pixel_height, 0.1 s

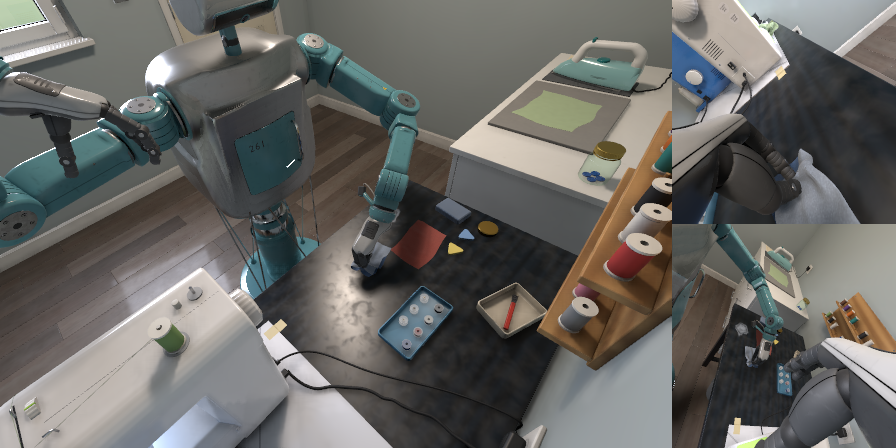R -356 241 397, 0 100 0, 96 0 27, 96, tips 15 -12 123, 21 106 124, 4 106 125. L 20 678 517, 0 100 -1, 56 1 83, 0, tips 16 -40 123, 17 -54 124, 7 -45 63. Camera 693, -6 71 70, 100 9 0

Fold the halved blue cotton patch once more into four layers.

R112161452t500500500i500500500m500500500 L365257029490500507501t501494498i501506498m500500500
